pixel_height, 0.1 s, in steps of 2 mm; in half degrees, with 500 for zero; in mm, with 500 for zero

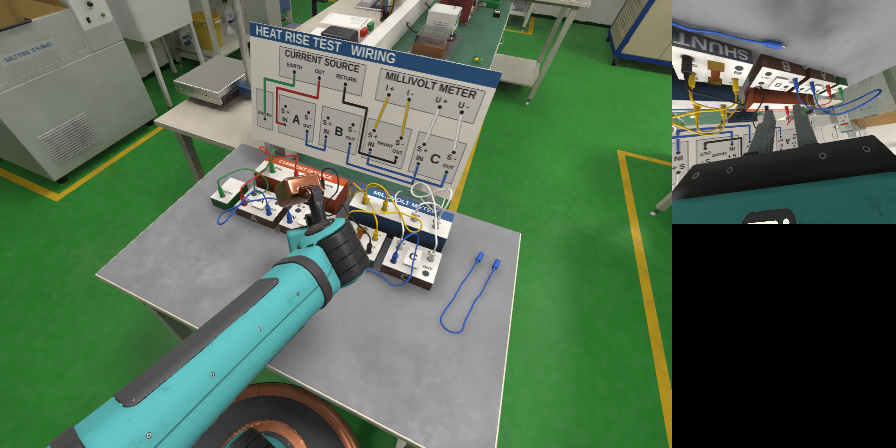R -42 523 428, -20 65 73, -96 1 -28, 26. Camera 1484, 1 76 65, 100 -2 0

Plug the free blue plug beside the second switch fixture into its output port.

R309232466498461501500
